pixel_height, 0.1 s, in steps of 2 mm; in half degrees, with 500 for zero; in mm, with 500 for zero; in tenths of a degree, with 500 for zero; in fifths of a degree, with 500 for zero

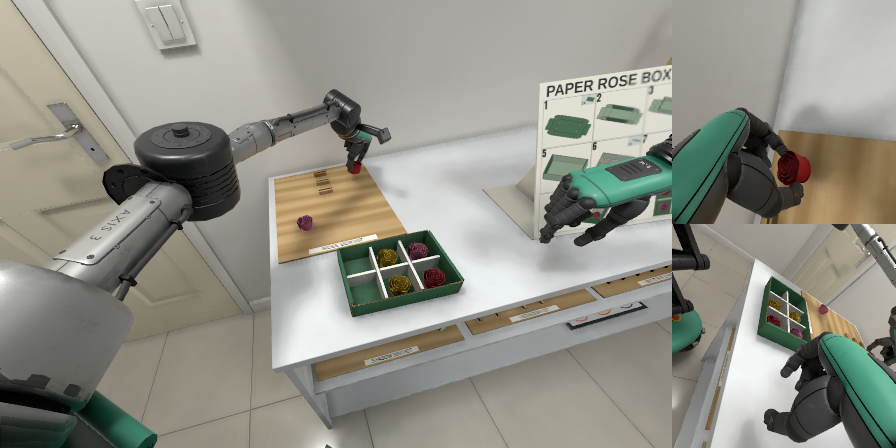R 340 316 270, -14 99 1, -99 -14 8, 25, tips 14 19 125, 15 75 125, 7 43 74, -10 40 66, -22 40 59. L 21 355 642, -23 96 16, -56 0 -83, 21, tips 15 -21 124, 15 -70 125, 6 -43 69, -10 -40 61, -21 -39 56. Base. Head 23 29. Camera 1192, -7 67 74, 100 10 0

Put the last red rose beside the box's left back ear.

R564237438500500500501t500500500i500500500m499500500r500500500l500500500 L354157428500500500485t501489498i501512497m500500498r500500498l500500498 B500500500
